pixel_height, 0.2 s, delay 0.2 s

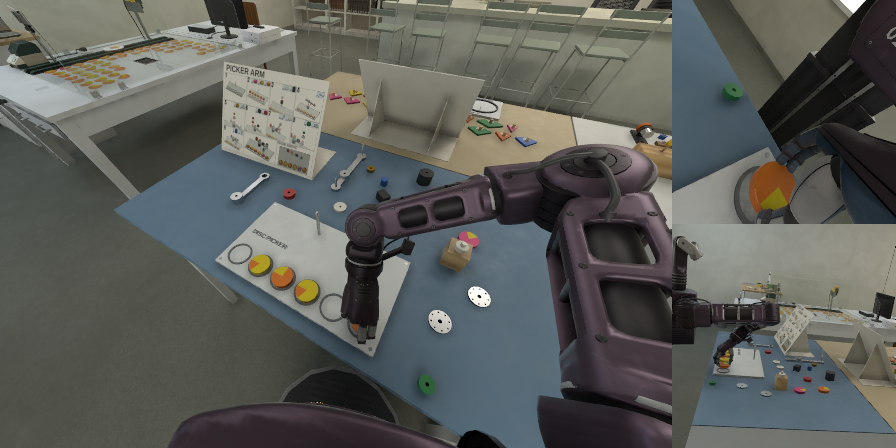R 56 465 136, 0 100 0, -8 0 -100, 44, tips 12 10 104, 20 67 105, 5 68 105, -8 35 47, -18 35 43. Base. Camera 514, 0 78 63, 100 0 0

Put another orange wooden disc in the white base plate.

R363320035500501500485t501519497i499491499m500490498r500499501l500500500
